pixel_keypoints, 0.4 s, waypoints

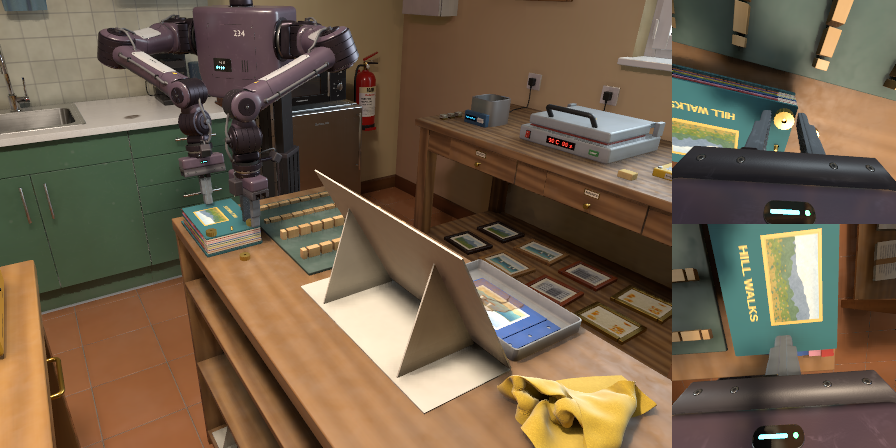R -351 -68 1378, 9 95 29, -86 22 -46, 0. L -214 -12 1263, 0 90 43, 64 34 -69, 33. Base. Camera 603, 0 -90 -43

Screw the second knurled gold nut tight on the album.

R365397500 L411425500425491516404492485 B500500500
